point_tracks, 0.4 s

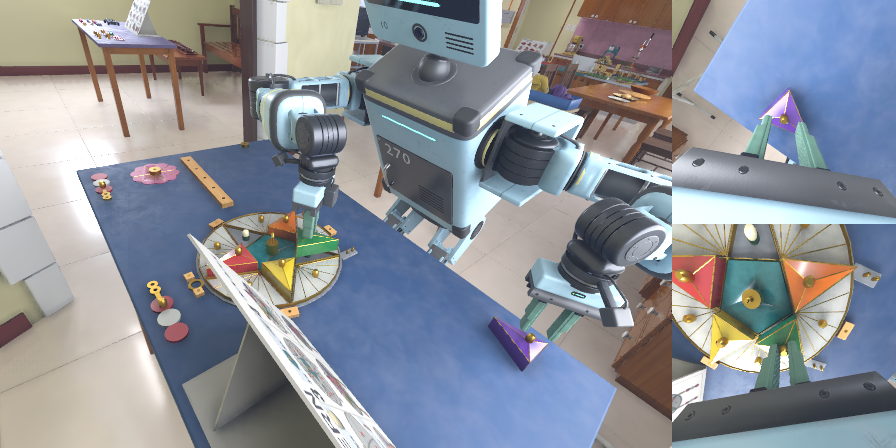R -55 11 690, -14 80 58, 28 -53 80, 13. L 349 177 558, -14 80 58, -93 -31 21, 34. Base. Camera 495, 14 -80 -58
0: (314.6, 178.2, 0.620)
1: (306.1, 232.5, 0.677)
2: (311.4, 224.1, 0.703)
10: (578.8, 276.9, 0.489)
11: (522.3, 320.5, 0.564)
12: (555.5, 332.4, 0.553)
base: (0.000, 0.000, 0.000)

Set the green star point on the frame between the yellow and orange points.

0: (315.1, 184.7, 0.624)
1: (307.8, 236.4, 0.686)
2: (310.9, 231.1, 0.702)
10: (570.4, 286.3, 0.502)
11: (516.3, 327.7, 0.577)
12: (548.7, 339.5, 0.566)
